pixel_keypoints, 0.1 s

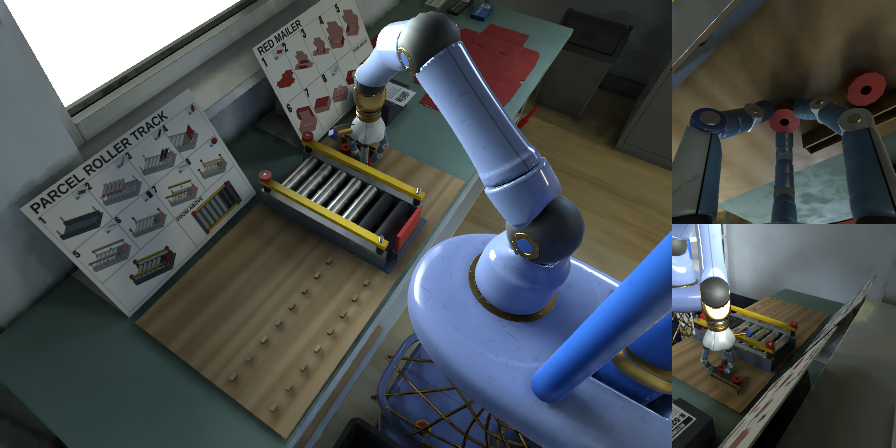R 79 -171 1235, 1 61 79, 18 -78 60, 22, tips 0 -19 145, 17 9 145, -17 10 145. Base. Camera 900, 0 -61 -79

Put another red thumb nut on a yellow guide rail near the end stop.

R531347492528404497530394489t500521489i473486482m527483481
